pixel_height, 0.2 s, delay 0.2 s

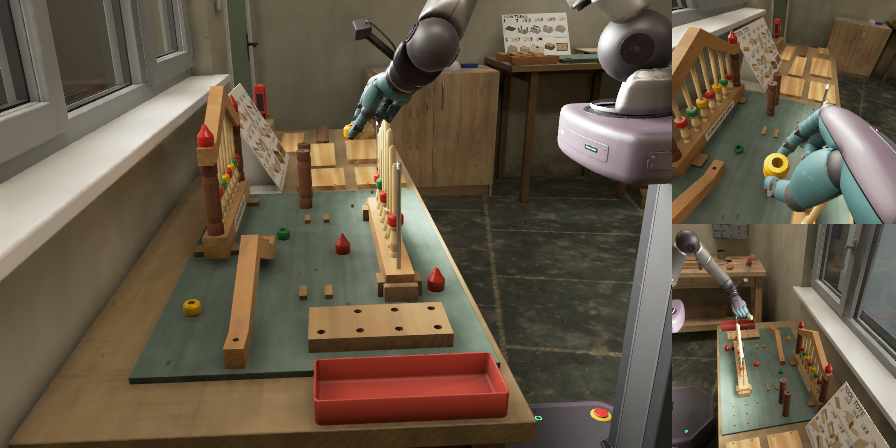R 27 214 1056, -52 84 15, 5 -15 99, 13, tips 17 26 124, 16 62 125, 7 45 63, -10 43 56, -22 42 51. Base. Camera 510, -1 35 94, 100 3 0

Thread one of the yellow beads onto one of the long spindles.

R389109317500500499487t501512497i502488497m500500501r500500500l500500501
